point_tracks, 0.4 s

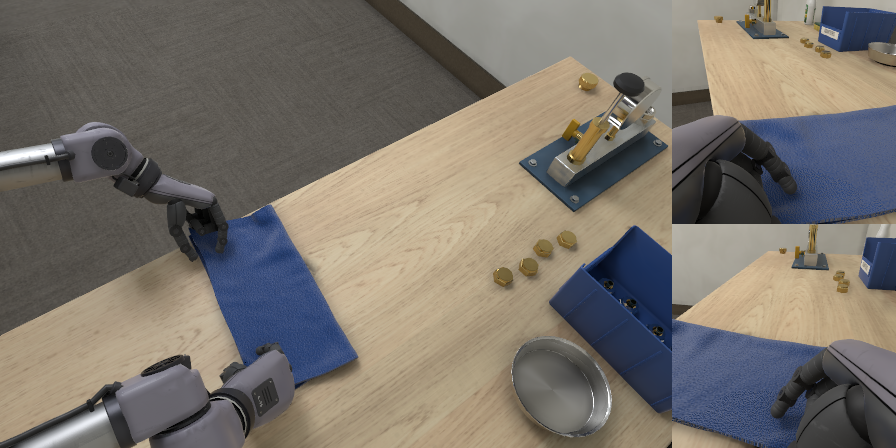R -126 202 735, -35 8 93, 88 -31 36, 15, tips 15 25 124, 22 68 126, 5 44 74, -11 40 66, -27 38 60. L -218 41 836, 16 92 35, -85 31 -42, 16, tips 15 -25 125, 22 -68 125, 5 -44 74, -11 -40 66, -27 -38 59. Base. Camera 757, 10 -57 -82
0: (267.6, 378.2, 0.623)
1: (237.2, 365.9, 0.729)
2: (260.1, 356.1, 0.741)
3: (0.015, 0.025, 0.124)
4: (0.022, 0.068, 0.126)
5: (0.005, 0.044, 0.074)
6: (-0.011, 0.040, 0.066)
7: (-0.027, 0.038, 0.060)
10: (185.1, 178.6, 0.794)
11: (193.8, 251.0, 0.829)
12: (214.4, 243.9, 0.844)
13: (0.015, -0.025, 0.125)
14: (0.022, -0.068, 0.125)
15: (0.005, -0.044, 0.074)
16: (-0.011, -0.040, 0.066)
17: (-0.027, -0.038, 0.059)
base: (0.000, 0.000, 0.000)

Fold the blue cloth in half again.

0: (263.1, 381.4, 0.622)
1: (236.3, 366.5, 0.730)
2: (258.9, 356.4, 0.741)
4: (0.022, 0.068, 0.125)
5: (0.005, 0.044, 0.075)
6: (-0.012, 0.041, 0.066)
10: (183.8, 179.0, 0.794)
11: (192.9, 251.4, 0.828)
12: (213.7, 244.2, 0.843)
